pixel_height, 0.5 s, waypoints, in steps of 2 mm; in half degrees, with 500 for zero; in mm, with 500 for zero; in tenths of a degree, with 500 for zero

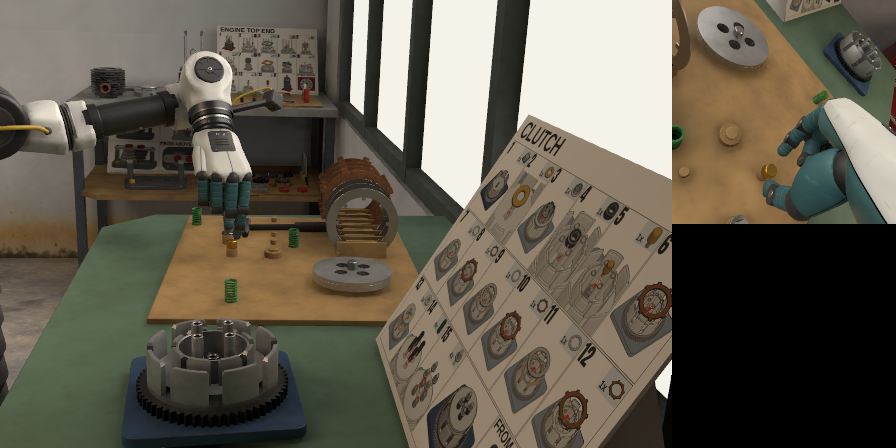R -137 322 1092, 0 100 0, 37 0 -93, 16, tips 15 25 124, 15 68 126, 7 44 74, -10 40 66, -21 39 60. Base. Camera 1175, 1 28 96, 100 -4 0

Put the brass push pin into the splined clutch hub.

R230238417501499501500t500500500i500500500m500500500r500500500l501500500 B500500500
